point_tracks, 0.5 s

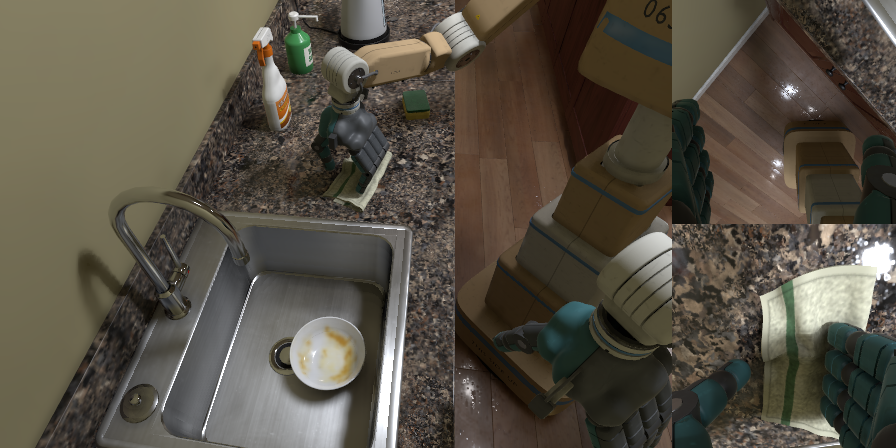R 28 -139 1084, 4 62 78, 91 31 -29, 76, tips 0 -49 180, 43 53 183, 14 53 183, -14 53 183, -43 53 183. L 301 223 582, 8 64 77, -58 -60 56, 156, tips 0 97 180, 43 -93 183, 14 -93 183, -14 -93 183, -43 -93 183. Camera 1650, -8 -64 -77
0: (345.5, 127.6, 0.990)
1: (328.8, 161.1, 1.098)
2: (364.6, 171.7, 1.070)
3: (0.000, -0.049, 0.180)
4: (0.043, 0.053, 0.183)
5: (0.014, 0.053, 0.183)
6: (-0.014, 0.053, 0.183)
7: (-0.043, 0.053, 0.183)
10: (597.2, 355.7, 0.490)
11: (509.8, 342.6, 0.631)
12: (626.5, 452.0, 0.533)
13: (0.000, 0.097, 0.180)
14: (0.043, -0.093, 0.183)
15: (0.014, -0.093, 0.183)
16: (-0.014, -0.093, 0.183)
17: (-0.043, -0.093, 0.183)

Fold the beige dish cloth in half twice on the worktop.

0: (345.7, 119.7, 0.973)
1: (328.7, 155.6, 1.078)
2: (364.1, 163.9, 1.056)
4: (0.043, 0.047, 0.184)
5: (0.014, 0.047, 0.184)
6: (-0.014, 0.046, 0.184)
7: (-0.043, 0.047, 0.184)
10: (597.2, 355.8, 0.490)
11: (509.7, 342.6, 0.631)
12: (626.3, 452.1, 0.533)
